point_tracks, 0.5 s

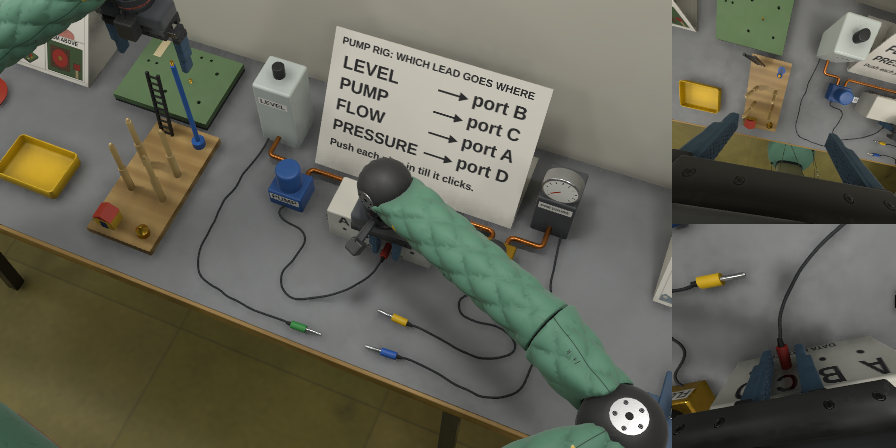R 90 45 1551, 6 51 86, -91 -32 26, 28. L -296 -277 1410, 6 51 86, 92 32 -25, 110. Camera 1411, -6 -50 -86
0: (384.6, 213.3, 1.448)
1: (397.9, 252.7, 1.544)
2: (373.2, 243.9, 1.557)
10: (134.0, -0.9, 1.307)
11: (188.0, 63.6, 1.394)
12: (119.1, 42.2, 1.426)

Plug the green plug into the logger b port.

0: (383.5, 211.4, 1.437)
1: (396.6, 250.8, 1.534)
2: (372.0, 241.6, 1.546)
10: (133.4, -0.6, 1.305)
11: (187.5, 63.9, 1.393)
12: (118.5, 42.5, 1.425)
